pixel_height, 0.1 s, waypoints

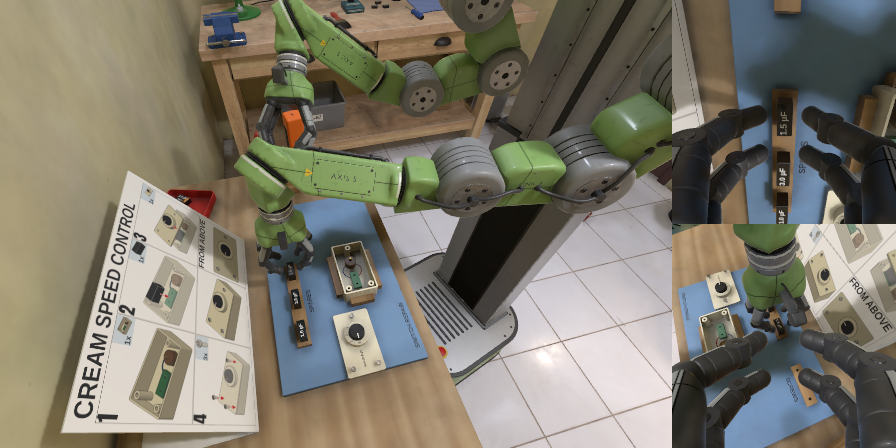R -106 406 528, -9 70 -70, -99 0 13, 25, tips 18 -20 146, 18 20 147, -18 20 147, -18 -20 146. L -110 577 387, 0 100 0, 97 0 24, 26, tips 19 21 147, 18 -21 146, -18 -21 146, -18 21 147. Base. Camera 655, -1 77 64, 100 2 0

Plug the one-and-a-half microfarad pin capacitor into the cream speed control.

R285151249500502500499t501499500i500500499m500499499r500500500 L287259077500500500501t500500500i500500500m500499500r500500499 B500500501
